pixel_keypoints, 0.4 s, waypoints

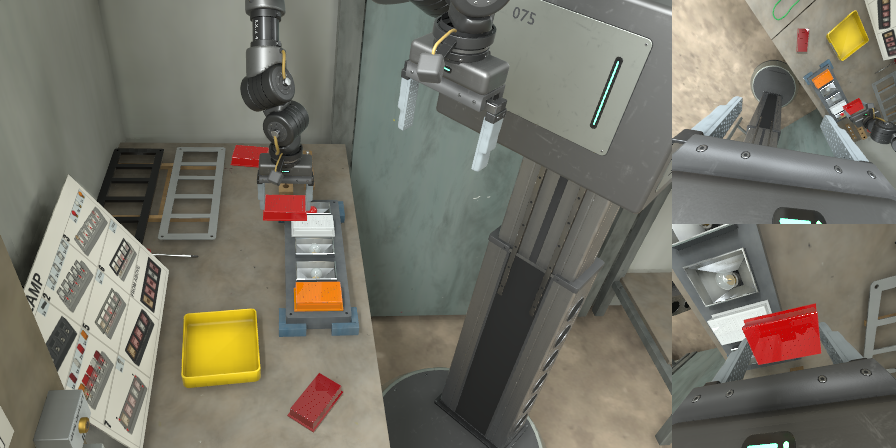R -113 -45 1357, -6 75 66, -100 -2 -7, 90. L 136 -109 781, -6 75 66, -70 -50 51, 110. Base. Camera 967, 6 -75 -66

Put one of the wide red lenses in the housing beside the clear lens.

R472432464494498467446498466 L622241500 B500500500
